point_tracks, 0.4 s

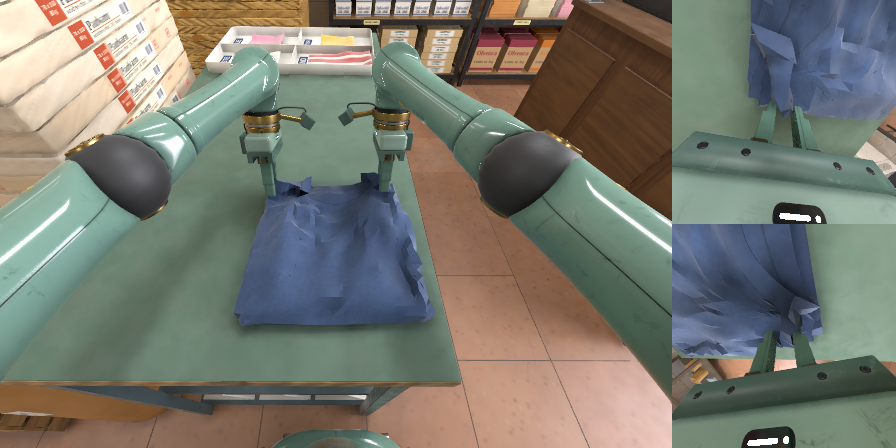R 103 -90 593, 0 80 60, 0 -60 80, 24. L -139 -79 589, 0 84 54, 0 54 -84, 22. Base. Head 0 52. Camera 1279, 0 -62 -79
0: (388.8, 125.1, 0.521)
1: (383.8, 186.4, 0.575)
2: (381.0, 176.8, 0.610)
10: (262.8, 129.0, 0.525)
11: (268.7, 190.5, 0.572)
12: (272.5, 182.3, 0.607)
base: (0.000, 0.000, 0.000)
head: (0.000, 0.906)

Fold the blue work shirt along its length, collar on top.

0: (388.7, 121.4, 0.524)
1: (383.3, 181.5, 0.584)
2: (380.6, 171.1, 0.618)
10: (263.4, 125.5, 0.527)
11: (269.9, 186.3, 0.581)
12: (273.9, 176.1, 0.618)
head: (0.002, 0.906)
